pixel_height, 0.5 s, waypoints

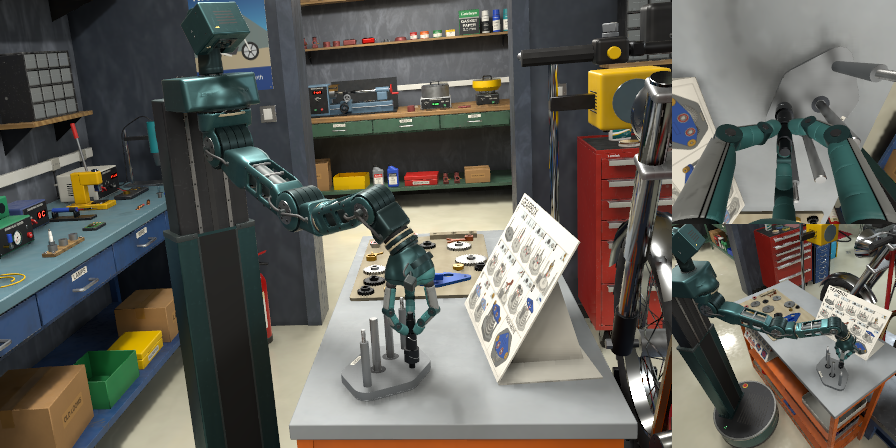R 98 529 1286, -3 100 2, -82 -4 57, 10, tips 0 -13 151, 12 7 151, -11 7 151. Base. Camera 633, -2 24 97, 100 9 0

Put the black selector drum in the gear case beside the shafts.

R410331094500500500497t501518490i474485481m526488482 B500500500
